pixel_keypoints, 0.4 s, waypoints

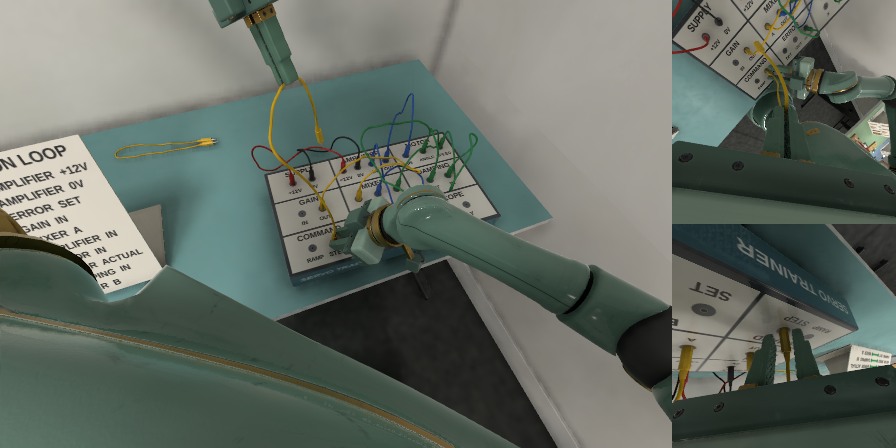R 6 30 586, -57 19 80, -38 80 -46, 21. L -67 -199 393, 35 73 59, 71 20 -67, 3. Base. Head 26 60. Camera 606, 0 -50 -87

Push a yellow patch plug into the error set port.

R551503469 L399123501453273505445277497 B500500500 E500500
